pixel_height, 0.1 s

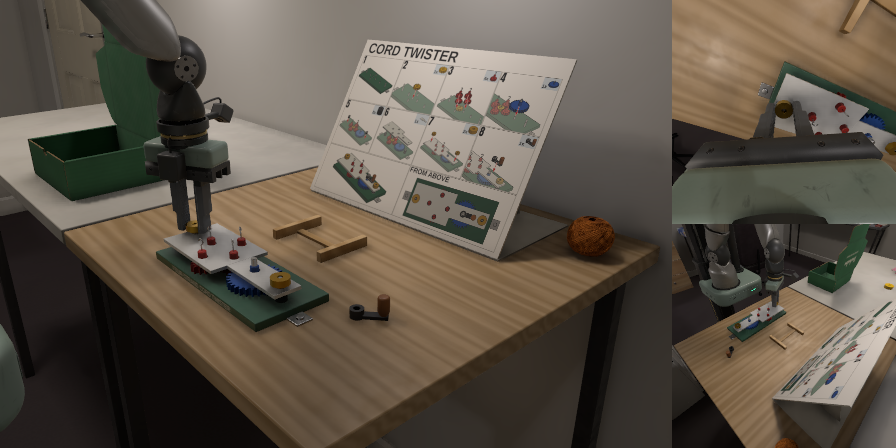R -212 334 827, 0 100 0, 92 0 -38, 25. Camera 383, -1 38 93, 100 2 0

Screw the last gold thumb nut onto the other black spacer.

R193222047500502500476
